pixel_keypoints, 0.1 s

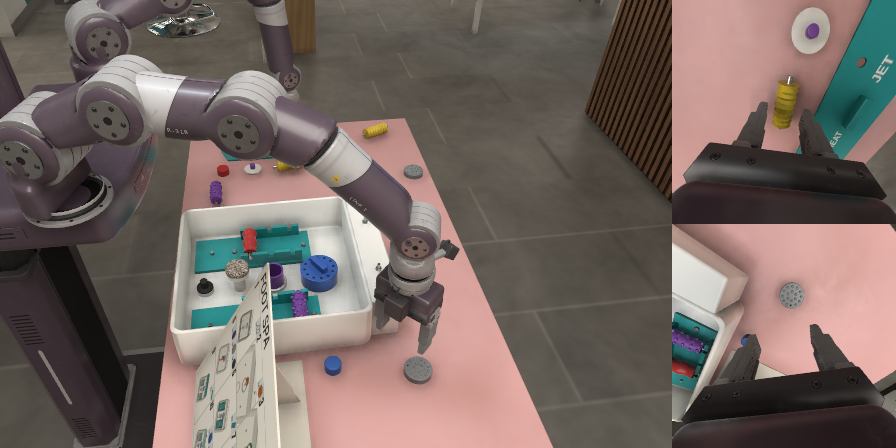R 112 178 897, 0 75 66, 79 40 -46, 70. L -123 -187 1439, 0 76 66, -21 -64 74, 46. Base. Camera 1637, 0 -75 -66

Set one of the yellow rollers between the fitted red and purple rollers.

R573585500544639500590679500 L450339505451389504455409504 B500500500
